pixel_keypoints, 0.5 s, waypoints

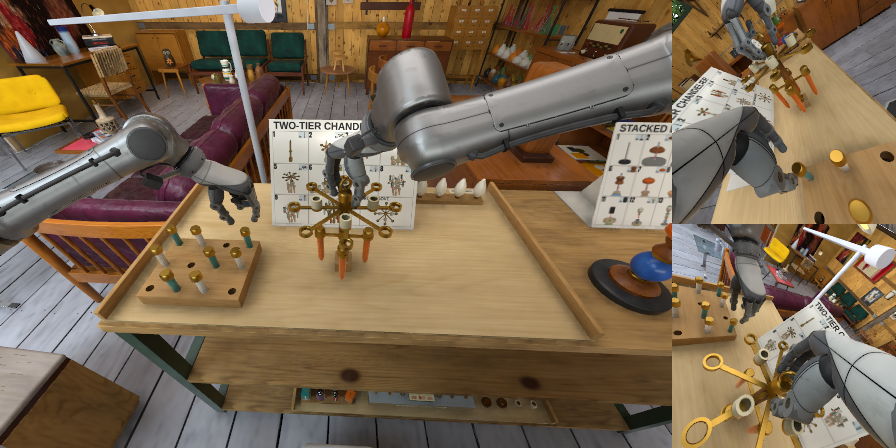R 20 -58 507, 2 74 67, -59 -54 61, 38, tips 14 23 134, 26 77 135, 6 77 135, -11 43 71. L -222 -13 602, 0 74 68, -98 15 -16, 21, tips 14 -25 135, 16 -78 136, 7 -47 80, -11 -44 71. Base. Camera 1335, 0 -74 -67

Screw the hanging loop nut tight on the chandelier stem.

R509366503523453536493452471t500500500m500500500r500500500 L391425500397492500415489500t500500500i501500500m500500499r500500500 B500500499
